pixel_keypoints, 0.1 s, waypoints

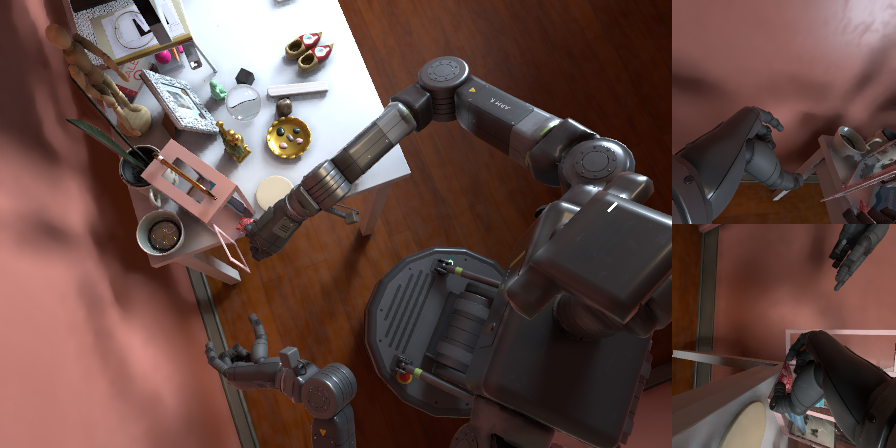R -163 15 1000, -58 -8 81, -40 90 -20, 22, tips 17 21 107, 17 72 108, 6 44 67, -10 41 60, -21 40 54. L -191 202 871, -45 -57 69, 84 -53 11, 52, tips 15 -1 124, 15 -92 125, 6 -44 74, -10 -40 66, -21 -39 59. Camera 1005, 0 -21 -98

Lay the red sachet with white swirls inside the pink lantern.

R444515507420495505412517507t500502499i500496499m500500500r500500500l500500500 L417740499413645500378680499t501500500i500500500m500500500l500500500
